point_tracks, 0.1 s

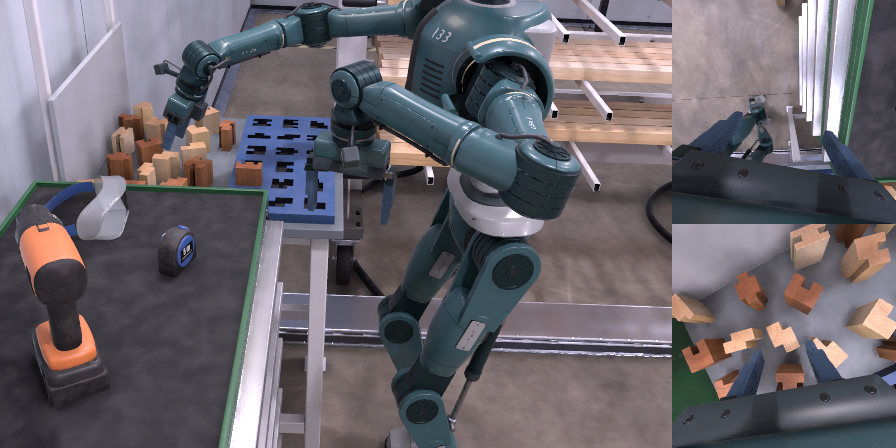R -366 -195 1675, -39 73 56, 26 -49 83, 57. L 20 -24 1182, -4 85 52, -96 -19 22, 110. Base. Camera 825, 4 -85 -52
0: (187.9, 92.9, 1.608)
1: (165.2, 143.8, 1.643)
2: (180.4, 130.2, 1.707)
10: (351.7, 139.5, 1.120)
11: (308.8, 200.7, 1.197)
12: (387.0, 215.5, 1.168)
base: (0.000, 0.000, 0.000)

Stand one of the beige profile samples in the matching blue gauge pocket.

0: (184.2, 93.3, 1.616)
1: (161.2, 144.4, 1.646)
2: (173.2, 130.5, 1.712)
10: (351.6, 139.3, 1.120)
11: (308.7, 200.6, 1.197)
12: (386.9, 215.3, 1.168)
